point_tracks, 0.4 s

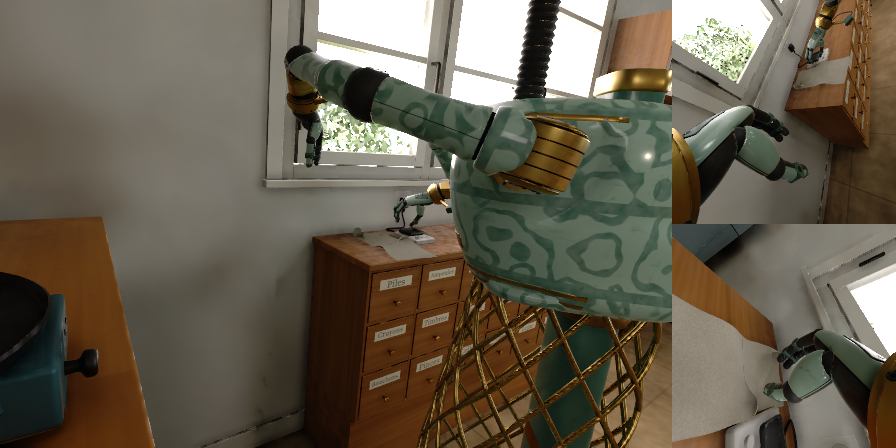R 219 -9 1208, -28 80 54, -93 -36 6, 33, tips 13 17 104, 18 63 106, 4 62 105. L -51 -133 804, -7 97 22, -12 21 -97, 46, tips 13 -9 105, 17 -69 105, 3 -69 105. Camera 1088, 7 -97 -22
0: (419.1, 188.1, 1.143)
1: (412.0, 223.2, 1.206)
2: (396.2, 217.2, 1.209)
3: (0.013, 0.017, 0.104)
4: (0.018, 0.063, 0.106)
5: (0.004, 0.062, 0.105)
10: (314.4, 100.4, 0.778)
11: (308.0, 160.6, 0.772)
12: (313.8, 159.2, 0.836)
13: (0.013, -0.009, 0.105)
14: (0.017, -0.069, 0.105)
15: (0.003, -0.069, 0.105)

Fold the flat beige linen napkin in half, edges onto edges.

0: (424.7, 194.5, 1.155)
1: (411.4, 228.2, 1.216)
2: (397.0, 218.6, 1.224)
3: (0.013, 0.016, 0.104)
5: (0.004, 0.063, 0.105)
10: (314.7, 100.4, 0.778)
11: (308.3, 160.5, 0.772)
12: (314.0, 159.1, 0.836)
13: (0.013, -0.010, 0.105)
14: (0.017, -0.068, 0.105)
15: (0.003, -0.069, 0.106)
